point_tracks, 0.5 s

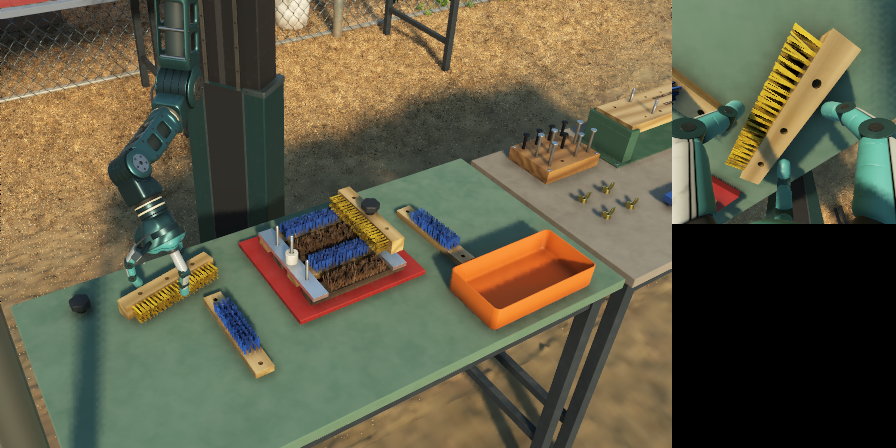R -355 109 1483, -2 80 59, -73 -42 54, 99, tips 0 -59 153, 49 29 152, -49 28 152. Base. Camera 1044, 4 -79 -61
0: (157.9, 229.2, 1.412)
1: (182.9, 288.1, 1.451)
2: (148.9, 262.2, 1.516)
3: (0.000, -0.059, 0.153)
4: (0.049, 0.029, 0.152)
5: (-0.049, 0.028, 0.152)
base: (0.000, 0.000, 0.000)

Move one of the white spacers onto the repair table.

0: (168.5, 187.2, 1.358)
1: (196.3, 246.7, 1.405)
2: (156.0, 226.7, 1.455)
3: (0.000, -0.053, 0.153)
4: (0.045, 0.026, 0.152)
5: (-0.045, 0.026, 0.152)
